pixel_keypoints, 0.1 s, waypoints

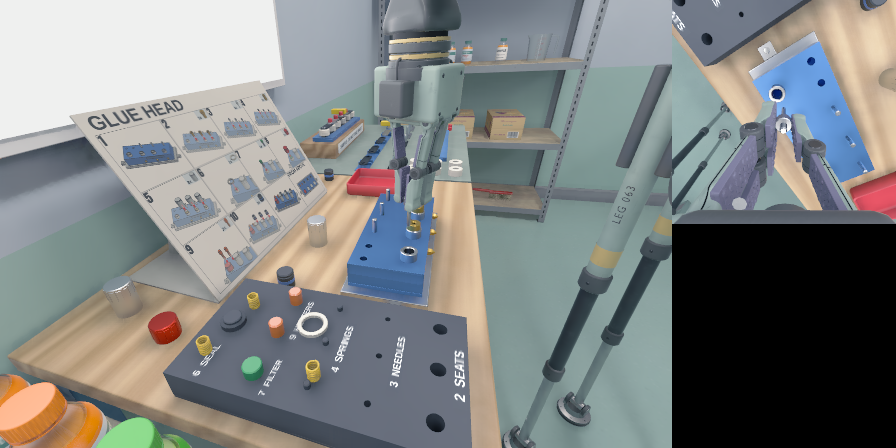R 97 -43 413, 5 88 48, -67 -32 67, 14. Base. Camera 277, -6 -87 -48

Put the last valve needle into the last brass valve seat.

R585307619587443613570436598
